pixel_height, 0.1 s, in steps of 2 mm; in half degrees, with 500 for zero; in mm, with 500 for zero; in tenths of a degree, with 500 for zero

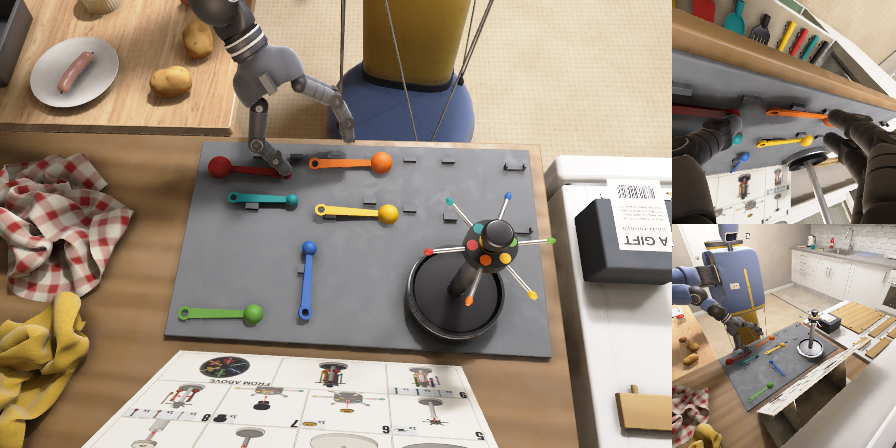R -71 656 414, 45 77 -45, 88 -29 38, 99, tips 0 -61 176, 15 60 178, -15 60 178. Base. Camera 1555, -5 92 38, 100 5 0

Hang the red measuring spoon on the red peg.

R303149449500500500501t500500500i500500500m500500500 B500500500
